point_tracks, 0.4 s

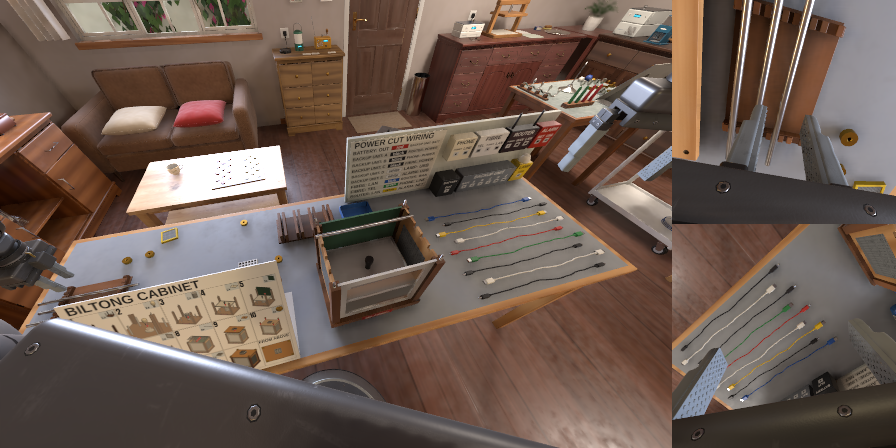R 450 -94 369, 0 64 77, -98 -16 13, 110. L -760 159 623, 0 64 76, -25 -74 62, 32. Base. Head 12 50. Camera 1456, 0 -64 -77
0: (698.5, 85.1, 0.277)
1: (653.9, 171.3, 0.361)
2: (563.9, 161.4, 0.378)
10: (14.4, 257.6, 0.531)
11: (66.4, 272.1, 0.639)
12: (56.9, 288.9, 0.607)
base: (0.000, 0.000, 0.000)
head: (0.207, 0.874)

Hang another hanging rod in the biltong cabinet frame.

0: (698.3, 85.1, 0.277)
1: (653.8, 171.2, 0.361)
2: (563.8, 161.4, 0.378)
10: (26.0, 262.5, 0.553)
11: (73.9, 276.9, 0.658)
12: (66.2, 291.0, 0.630)
